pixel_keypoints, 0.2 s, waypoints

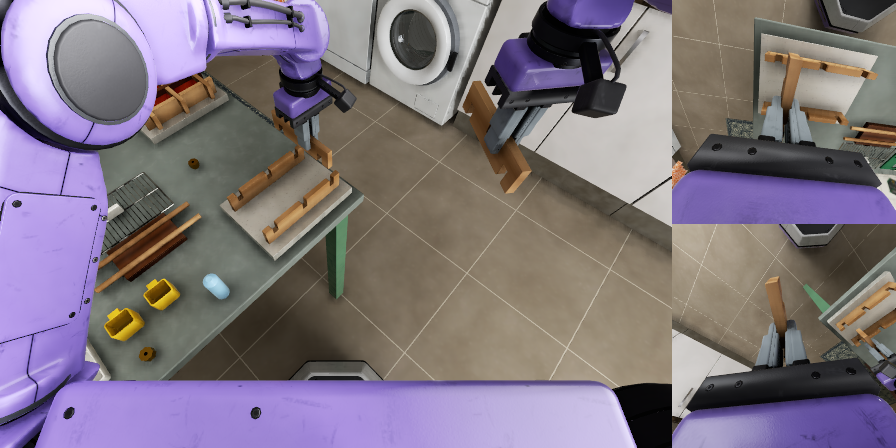R 219 -112 414, 0 50 87, -99 12 -7, 11. L -57 -171 632, 0 50 87, -70 61 -36, 11. Base. Head 0 60. Camera 633, 0 -50 -87

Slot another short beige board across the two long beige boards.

R719240498671372498657373500 L475314555475389550482381544 B500500500
